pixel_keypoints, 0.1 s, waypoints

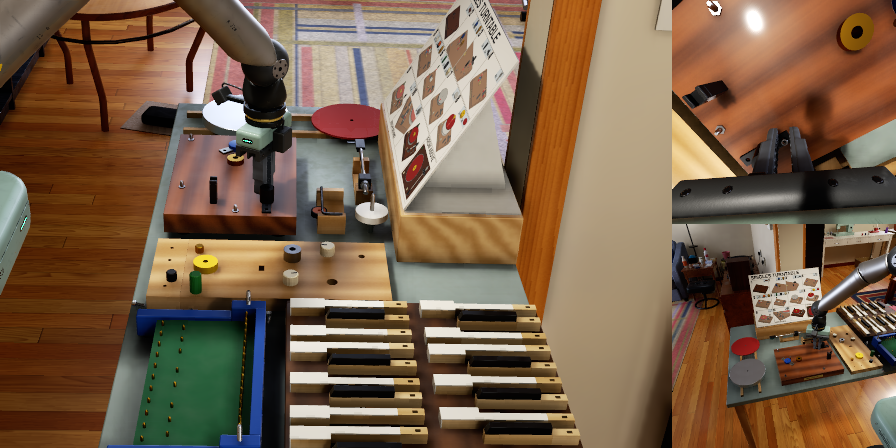R -124 -67 1754, -5 86 51, 43 -44 79, 13. Base. Camera 1673, 5 -86 -51

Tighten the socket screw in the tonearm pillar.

R429344500423445501433434500 B500500500
